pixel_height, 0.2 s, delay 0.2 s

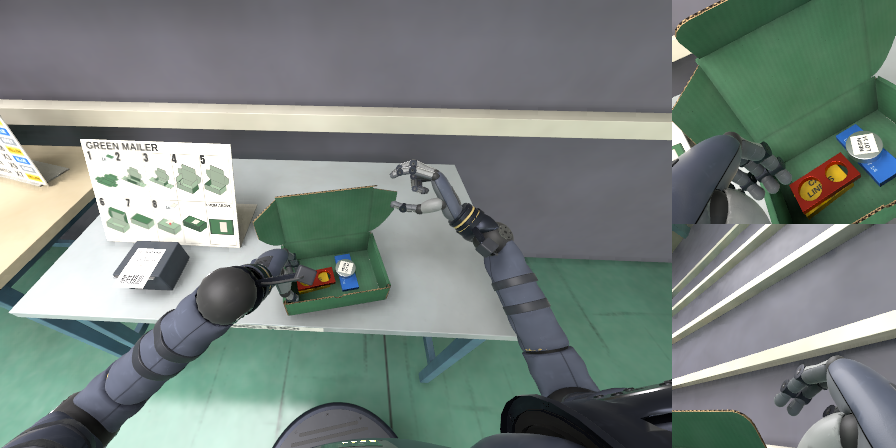R 133 361 425, -93 23 28, -6 -86 50, 50, tips 15 14 124, 24 79 125, 6 80 125, -10 40 66, -21 39 59. L -91 492 271, 25 97 6, 11 4 -99, 50, tips 15 -14 124, 21 -79 125, 4 -79 125, -12 -80 121, -27 -82 109. Base. Head -10 48. Camera 625, 0 74 67, 100 0 0

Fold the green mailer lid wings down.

R403183263472488503499t500500500i500500500m501500500r500500500l500500500 L265272153496505470499t500501500m500501500r500500500l500500500 B500500500 E500500
